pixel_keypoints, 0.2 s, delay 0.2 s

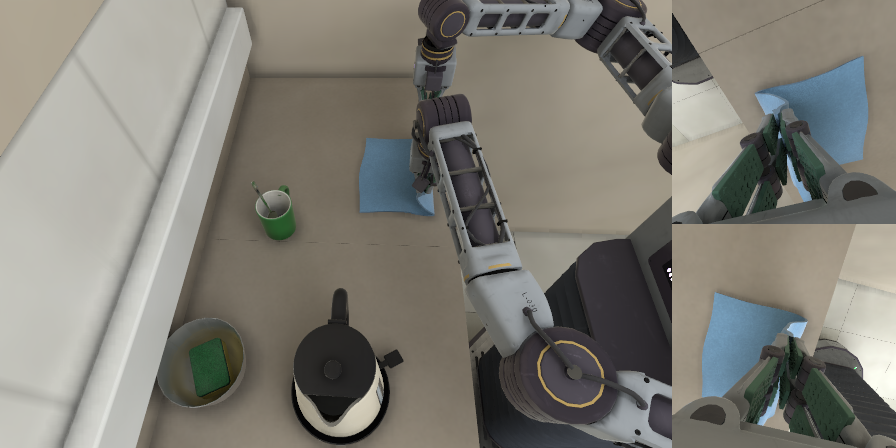R 212 -267 944, 6 53 85, 99 8 -11, 3. L 192 -95 874, 8 32 94, -99 -8 11, 6. Camera 810, -5 -53 -85

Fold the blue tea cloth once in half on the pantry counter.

R566283544565345537572344537 L577409531563442529578443529
